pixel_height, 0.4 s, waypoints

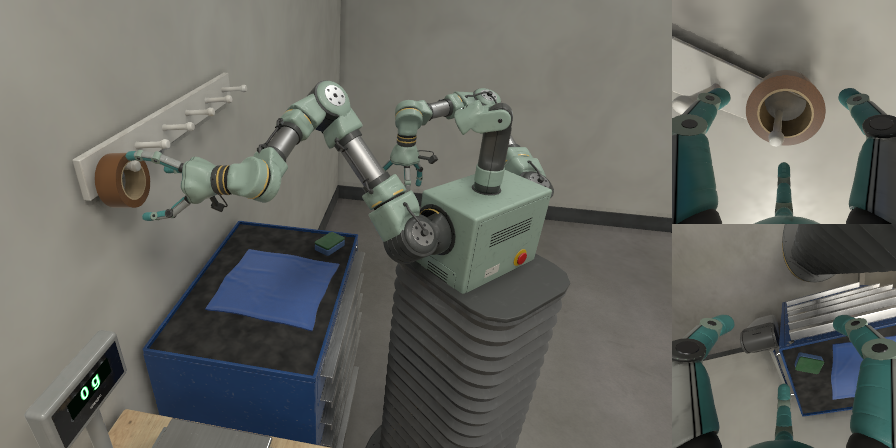R 224 676 1382, 0 100 0, -83 0 -56, 121, tips 0 -69 147, 59 34 147, -59 34 147. L -379 431 899, -97 11 20, -2 82 -58, 132, tips 0 74 147, 64 -37 147, -64 -37 147. Camera 918, 1 51 86, 100 -1 0

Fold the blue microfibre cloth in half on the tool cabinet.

R402186243500500500472t500511500i484491500m516491500 L187179490494505464477t500487500i491505499m511506500
